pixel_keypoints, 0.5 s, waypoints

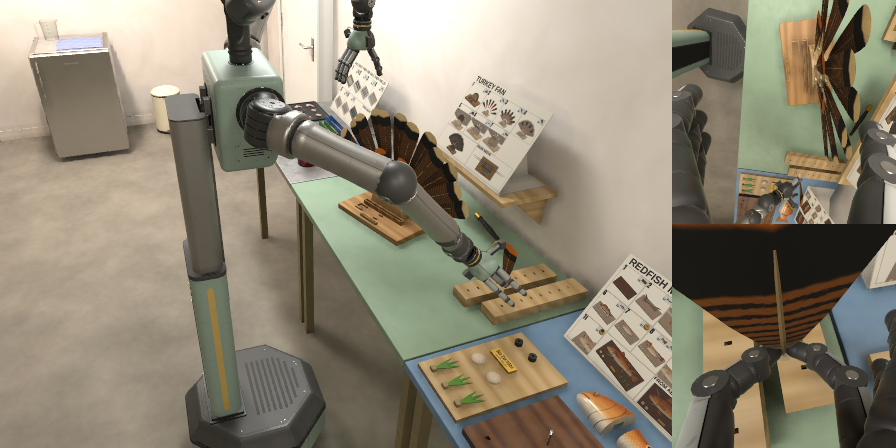R 498 169 1605, 72 49 49, 23 51 -83, 1, tips 0 -11 145, 23 86 141, 0 9 146, -23 85 141. L 81 -501 1797, -2 84 54, 89 -24 40, 126, tips 0 76 145, 23 -74 147, 0 -74 147, -23 -74 147. Base. Camera 1120, 1 -84 -54

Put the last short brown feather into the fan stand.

R621535518642557521643561527t500501500i500507496m500499500r500508495 L525221500542272500504280500 B500500500
